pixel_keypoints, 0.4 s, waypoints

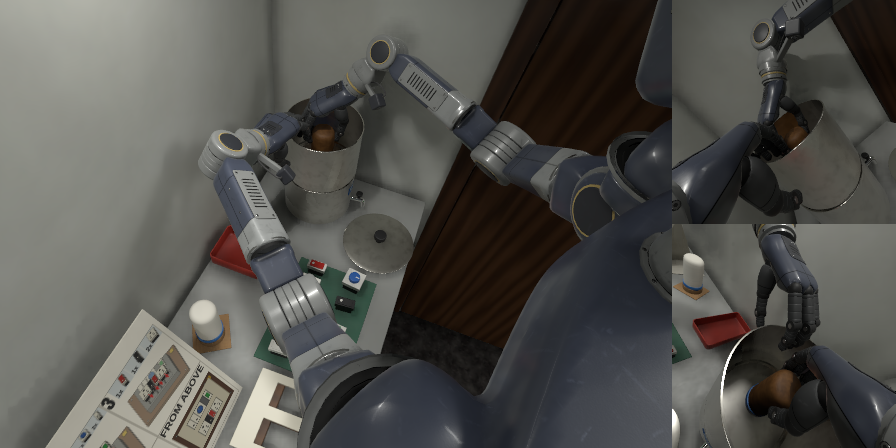R -26 -205 985, -9 58 81, -99 1 -11, 44, tips 15 20 124, 21 80 126, 4 79 126, -13 72 122, -27 88 110. L -90 -165 923, 16 20 97, -49 86 -10, 57, tips 14 -10 124, 21 -82 125, 4 -83 125, -13 -83 121, -27 -86 109. Base. Camera 1638, 9 -58 -81

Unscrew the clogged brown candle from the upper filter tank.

R491305499498369498477369500t503535488i499475495m501484496r500500500l499501500 L444354502452407503467369501t501493500i500504501m500503500r500505500l500505500 B500500500
